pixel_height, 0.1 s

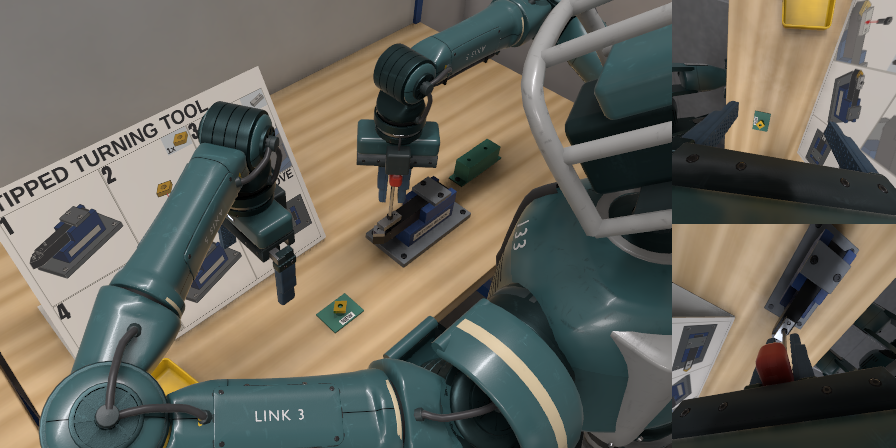R 89 650 657, 0 100 0, 100 0 -4, 17. L -97 608 484, 0 100 0, -67 0 74, 110. Base. Camera 785, 0 74 67, 100 -1 0

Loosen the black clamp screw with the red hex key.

R390194131500445500483 L255264176500500500500
